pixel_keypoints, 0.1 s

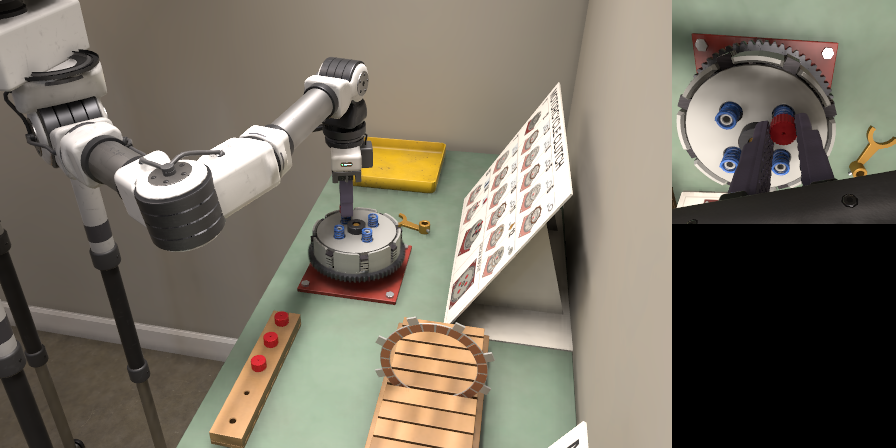R 18 -33 1129, 3 85 53, -3 -53 85, 20. Base. Camera 685, -3 -85 -53

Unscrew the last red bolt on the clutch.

R508376501517481499501461504 B500500500
